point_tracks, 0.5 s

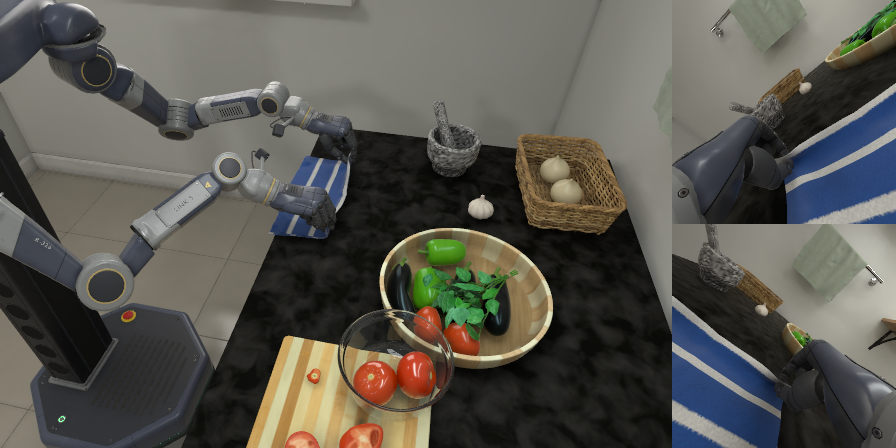R -20 5 1035, 44 70 56, 89 -25 -38, 0, tips 16 41 123, 16 55 124, 7 45 63, -10 43 56, -22 42 51. L 34 -165 1219, 43 72 54, -88 19 44, 0, tips 16 -39 122, 17 -54 123, 7 -45 63, -10 -43 56, -22 -42 51. Camera 734, 1 -73 -68
0: (299.0, 183.6, 0.968)
1: (321.7, 226.4, 1.039)
2: (329.9, 224.1, 1.031)
3: (0.016, 0.041, 0.123)
4: (0.016, 0.055, 0.124)
5: (0.007, 0.045, 0.063)
6: (-0.010, 0.043, 0.056)
7: (-0.022, 0.042, 0.051)
10: (327.4, 118.0, 1.154)
11: (344.7, 158.9, 1.223)
12: (351.7, 156.9, 1.214)
13: (0.016, -0.039, 0.122)
14: (0.017, -0.054, 0.123)
15: (0.007, -0.045, 0.063)
16: (-0.010, -0.043, 0.056)
17: (-0.022, -0.042, 0.051)

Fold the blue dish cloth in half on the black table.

0: (321.8, 192.6, 0.968)
1: (350.1, 232.7, 1.034)
2: (357.9, 229.5, 1.025)
3: (0.017, 0.052, 0.118)
4: (0.019, 0.043, 0.119)
6: (-0.010, 0.042, 0.057)
10: (346.3, 125.4, 1.156)
11: (368.8, 164.0, 1.218)
12: (375.5, 161.1, 1.208)
13: (0.017, -0.050, 0.118)
14: (0.018, -0.045, 0.119)
17: (-0.022, -0.041, 0.051)
